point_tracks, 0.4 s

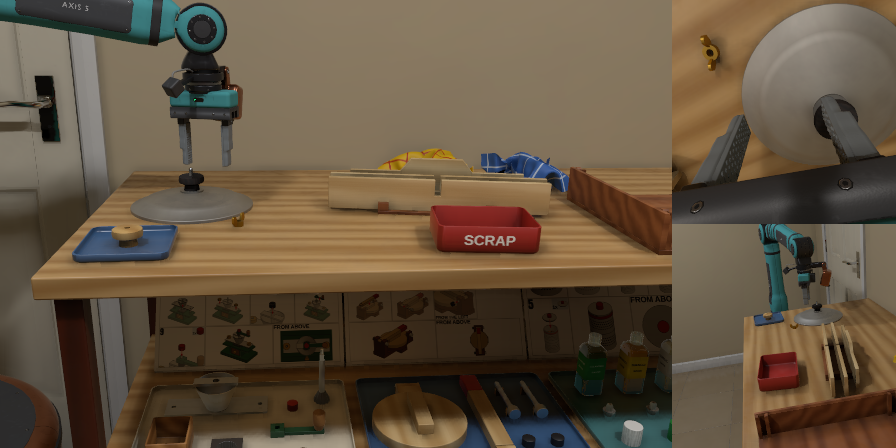R -233 -119 1158, -1 96 29, -98 -7 19, 64. Camera 340, 1 -95 -30
0: (202.7, 89.7, 1.123)
1: (228.0, 158.3, 1.151)
2: (184.3, 156.1, 1.166)

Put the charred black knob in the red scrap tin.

0: (185.2, 86.9, 1.166)
1: (209.8, 153.2, 1.194)
2: (168.0, 150.9, 1.210)
